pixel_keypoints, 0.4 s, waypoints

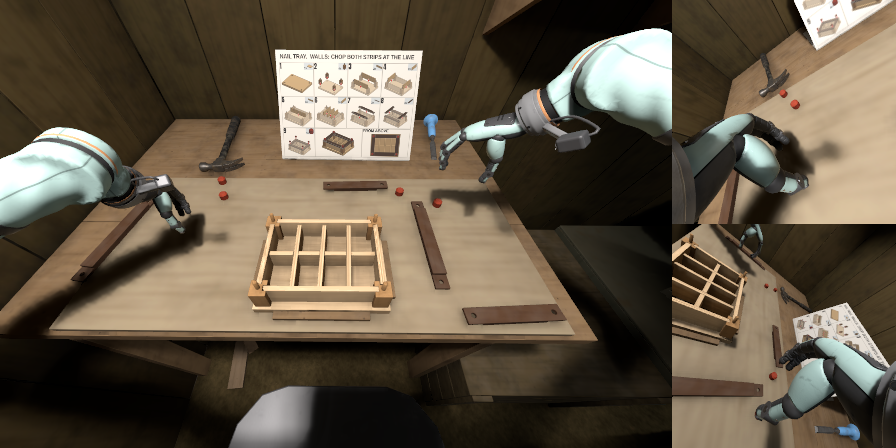R 243 -103 443, 0 63 77, -81 -45 37, 60, tips 13 3 105, 20 75 105, 6 75 105. L -317 -11 478, 15 70 69, 32 63 -71, 46, tips 13 -10 105, 17 -69 106, 3 -69 105. Base. Head 1 42. Camera 462, 0 -63 -77

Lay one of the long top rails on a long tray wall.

R659322500649431497604406502t500500500i500500500m500500500 L267426539318504562311485527t500500500i500500500m500500500 B500500500 E500500
